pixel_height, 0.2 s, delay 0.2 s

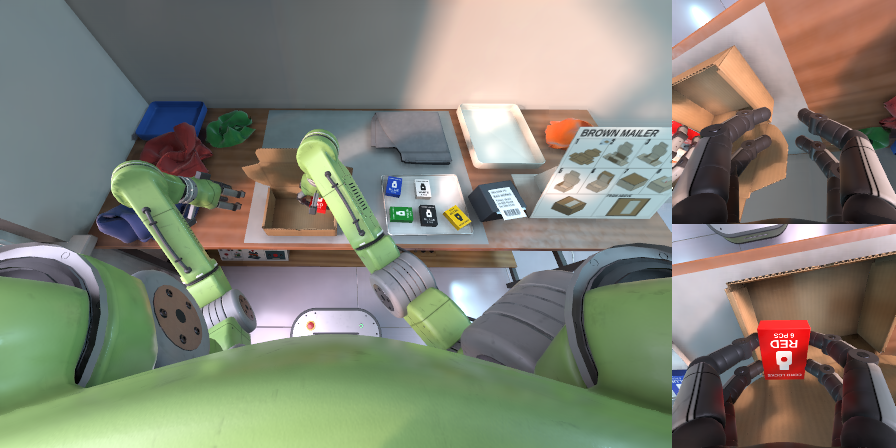R -50 607 379, -6 98 18, -99 -9 14, 46, tips 18 -31 146, 18 31 146, -18 31 146, -18 -31 146. L -305 575 371, 25 86 45, -90 4 42, 29, tips 18 23 147, 18 -23 147, -18 -23 147, -18 22 147. Base. Head 0 64. Camera 725, 0 90 44, 100 0 0

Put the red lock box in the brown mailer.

R290198110501487502485t500510498i500485497m500484496r500516496 L231195149500500500501t500500500i500501500m500501500r500500500 B500500500
